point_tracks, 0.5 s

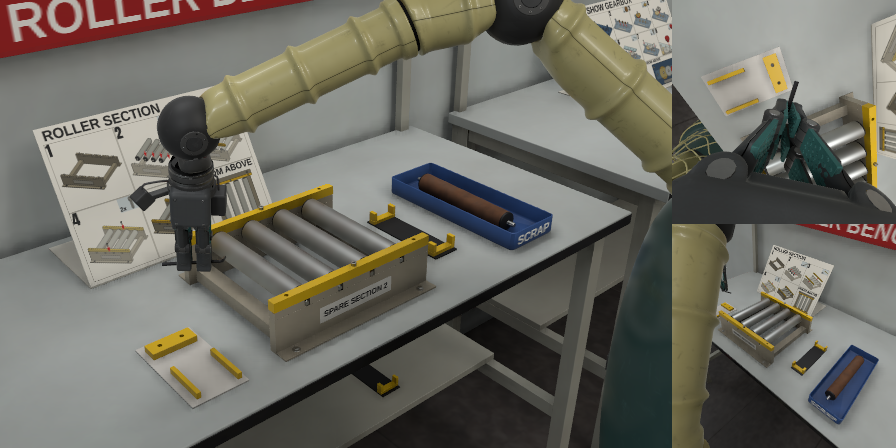R -217 52 1218, -8 79 61, -5 -61 79, 4. Camera 783, -1 -88 -47
0: (191.1, 193.5, 1.145)
1: (192.7, 262.2, 1.209)
2: (194.1, 252.1, 1.228)

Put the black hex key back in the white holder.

0: (213.4, 241.9, 1.066)
1: (200.8, 299.2, 1.146)
2: (194.9, 288.3, 1.155)
